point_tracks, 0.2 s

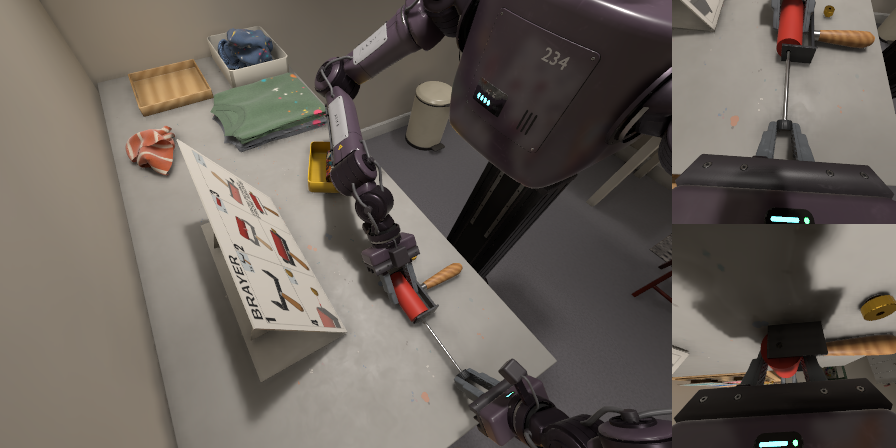R 147 150 690, 33 92 22, 87 -38 30, 43. L 246 291 585, -29 6 95, 88 -39 29, 20. Camera 669, 1 -58 -81
0: (386.1, 241.8, 0.664)
1: (390.3, 297.9, 0.681)
2: (413.6, 285.0, 0.700)
10: (522.0, 412.5, 0.471)
11: (474.7, 373.6, 0.591)
12: (458.5, 385.0, 0.580)

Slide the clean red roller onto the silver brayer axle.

0: (386.0, 241.7, 0.664)
1: (392.1, 296.7, 0.682)
2: (411.7, 285.9, 0.698)
10: (519.7, 409.3, 0.473)
11: (469.0, 373.9, 0.591)
12: (460.9, 379.6, 0.585)
